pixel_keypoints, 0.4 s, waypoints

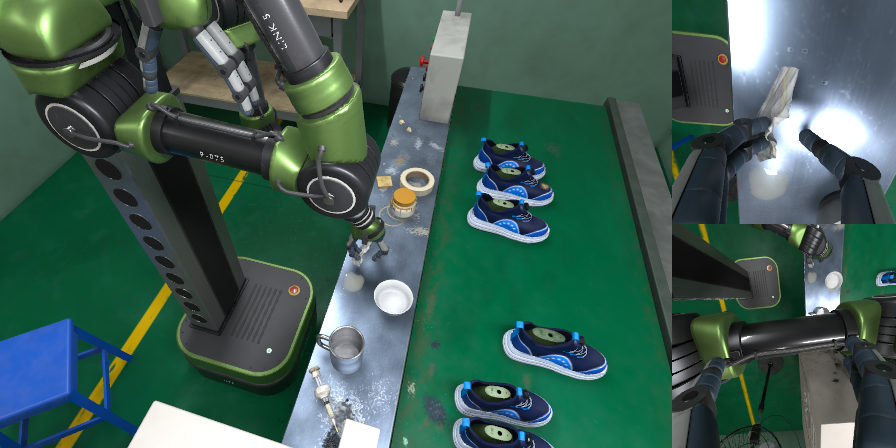R -182 -176 517, 1 64 77, 96 21 -19, 126, tips 0 -75 146, 12 74 147, -12 74 147. L 86 89 1117, 2 65 76, 96 21 -20, 31, tips 0 25 146, 12 -23 147, -12 -23 146. Camera 1680, -1 -64 -77

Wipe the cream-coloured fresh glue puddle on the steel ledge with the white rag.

R333153500 L532499495540543495520536496t500500500i500492502m500492502
